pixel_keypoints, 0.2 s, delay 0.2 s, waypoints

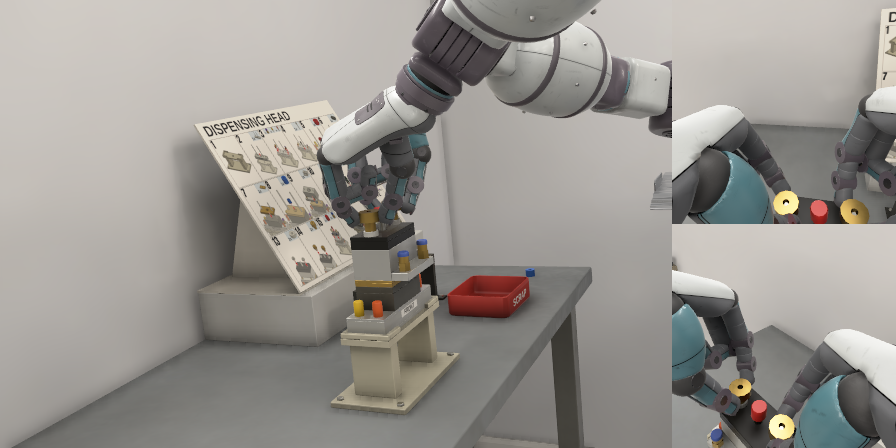R 70 -28 1066, 10 97 -22, -99 12 5, 7, tips 22 38 153, 24 77 154, 9 54 82. L 40 -14 999, 11 81 58, 99 -11 -4, 7, tips 22 -39 152, 24 -78 154, 9 -54 83. Camera 404, -11 -98 -18

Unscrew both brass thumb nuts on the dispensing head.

R530338499560464503545468496t501512497i501489497m500502497 L537347503541479503525483497t501489497i502512496m500499496
